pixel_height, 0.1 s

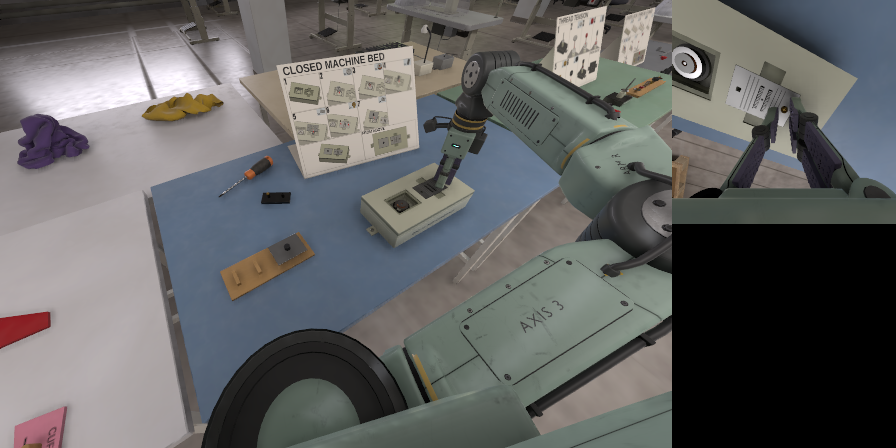R 276 413 488, 0 100 0, 54 0 84, 14. Base. Head -13 51. Camera 492, 0 77 63, 100 0 0

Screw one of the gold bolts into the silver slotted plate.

R442178078500443500500 B500500500 E500500
